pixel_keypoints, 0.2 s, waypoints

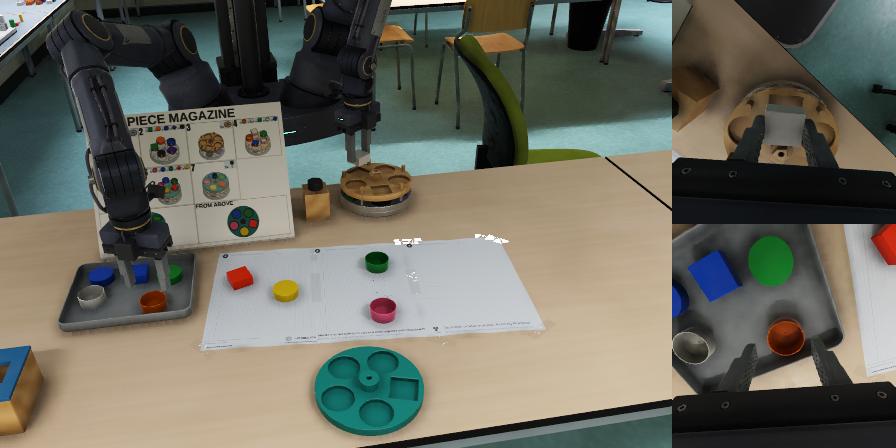R -349 106 1087, 3 84 53, 98 7 -18, 59. L 55 -171 1425, 3 85 53, 70 -40 59, 40. Base. Camera 722, -3 -85 -53

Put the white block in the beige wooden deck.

R298502500 L521335507529399506514409509
